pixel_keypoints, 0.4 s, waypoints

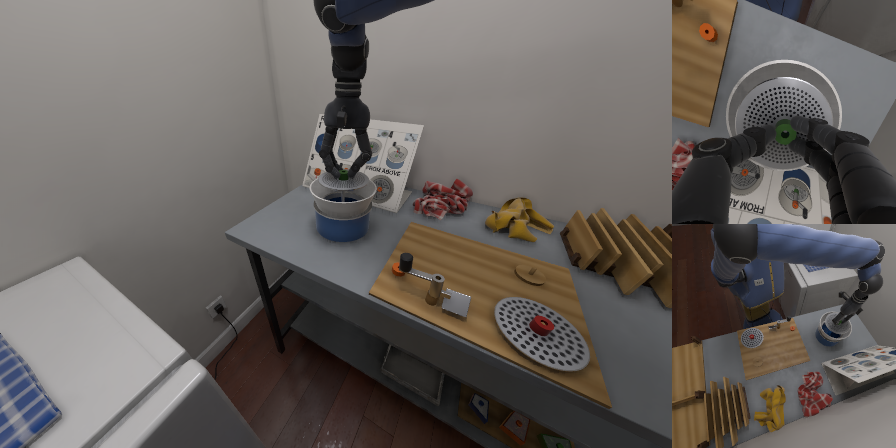R 23 -149 618, -2 82 57, -97 -17 20, 16, tips 0 -21 176, 15 17 178, -15 17 178. Base. Head 15 35. Camera 427, 0 -82 -58

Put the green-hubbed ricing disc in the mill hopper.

R509351503511421505503420501t500518493i500483493m500485494 B500500500
